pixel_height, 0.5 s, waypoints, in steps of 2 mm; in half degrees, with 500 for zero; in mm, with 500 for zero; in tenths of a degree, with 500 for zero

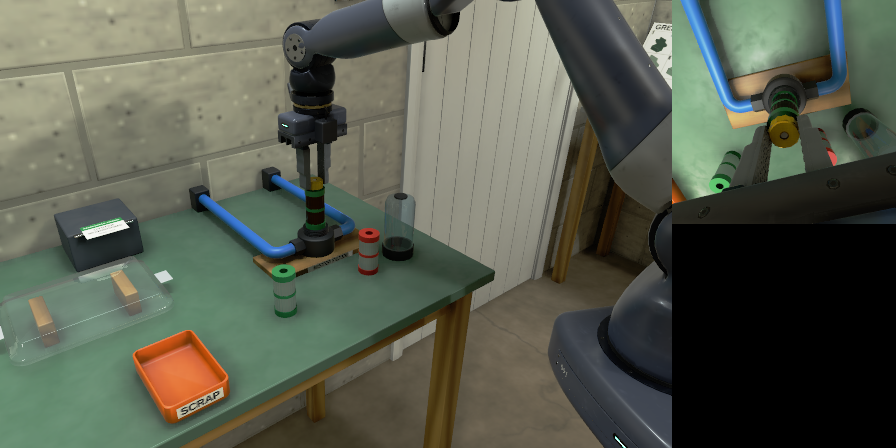R -40 353 841, 0 100 0, 76 0 65, 29. Base. Camera 1305, 0 47 89, 100 1 0

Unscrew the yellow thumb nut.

R313178476500596499516 B500500500
